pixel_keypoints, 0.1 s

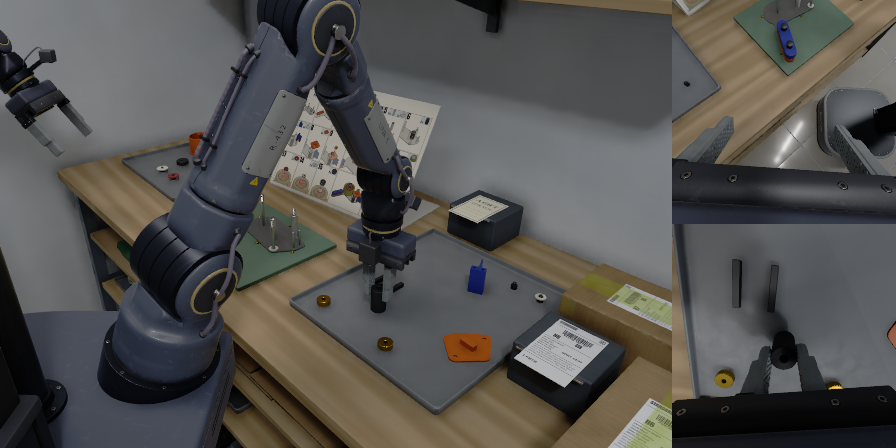R 75 117 964, 0 88 48, 80 29 -52, 27. L -548 -176 1130, 57 74 35, -7 47 -88, 110. Base. Camera 607, 0 -88 -47

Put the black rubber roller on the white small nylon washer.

R544505497533588494549598500 L192301500 B500500500
